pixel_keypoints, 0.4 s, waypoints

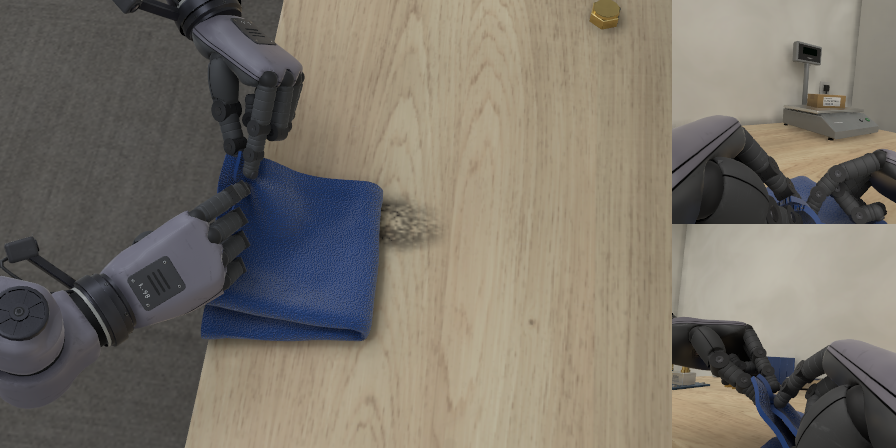R -110 -10 1045, 37 -33 87, 78 -40 -48, 30, tips 15 16 125, 23 78 126, 5 43 74, -11 40 66, -27 37 59. L -82 -58 1040, -3 99 14, -84 -10 53, 0, tips 14 -38 126, 21 -54 127, 5 -45 63, -12 -43 55, -28 -40 51. Base. Camera 918, -2 -54 -84

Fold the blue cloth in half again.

R315553501363499500400467500t500500500i500499500m500500499r500500500l500500499 L420206492410402492428404492t502482494i498517493m500500500r500501500l500500500 B500500500
